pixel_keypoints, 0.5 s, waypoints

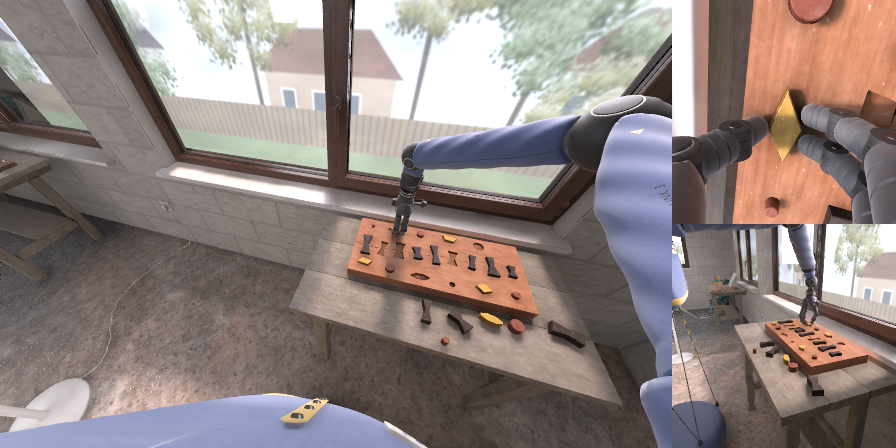R 276 13 1006, -1 71 71, -17 70 -70, 28, tips 0 -26 176, 15 24 178, -15 24 178. Base. Camera 788, 0 -71 -71

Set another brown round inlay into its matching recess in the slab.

R575483424568507437568523425t500495500i500506500m500506500 B500500500
